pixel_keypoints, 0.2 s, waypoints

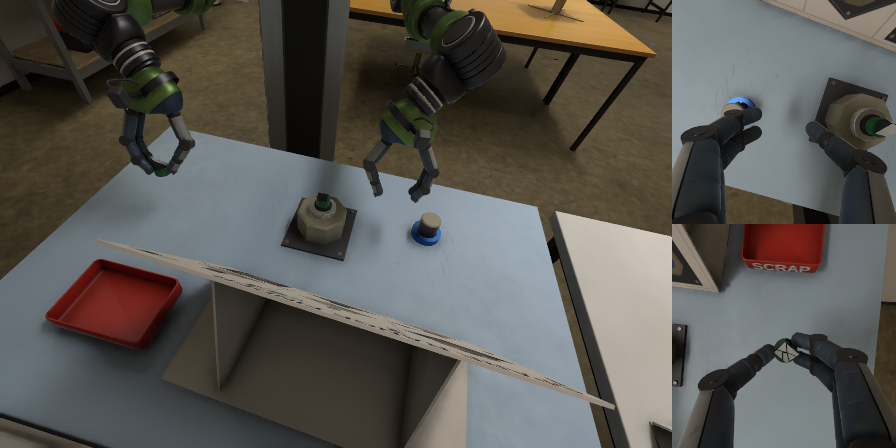R -302 -104 555, -10 90 43, -99 -10 -3, 17, tips 0 -17 145, 12 17 146, -12 16 146. L 109 -62 574, -6 85 52, -100 -6 -2, 48, tips 0 33 145, 12 -32 146, -12 -32 147. Base. Camera 1316, 9 -66 -75

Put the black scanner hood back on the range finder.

R316299500333410500320409500t500509497i500490497m500490497 L593365553563463530601464538t500499500i500500500m500500500 B500500500
